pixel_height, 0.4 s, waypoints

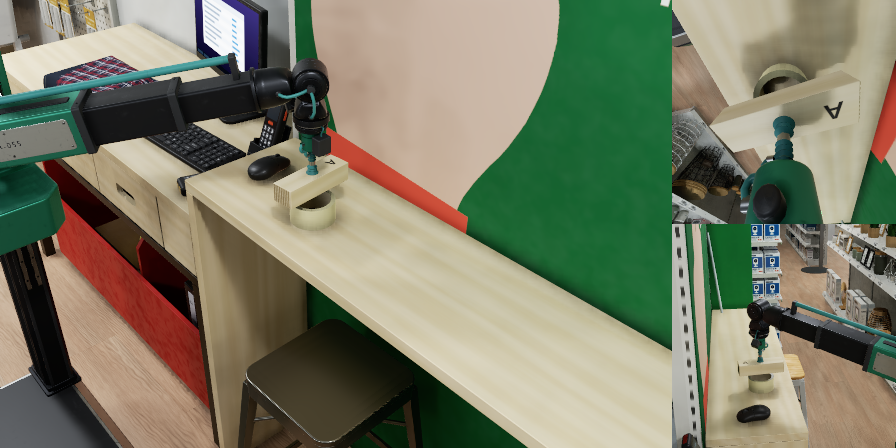R -47 738 1276, 0 100 0, 76 0 65, 0. Camera 846, 0 56 83, 100 0 0

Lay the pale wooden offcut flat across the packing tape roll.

R311173103
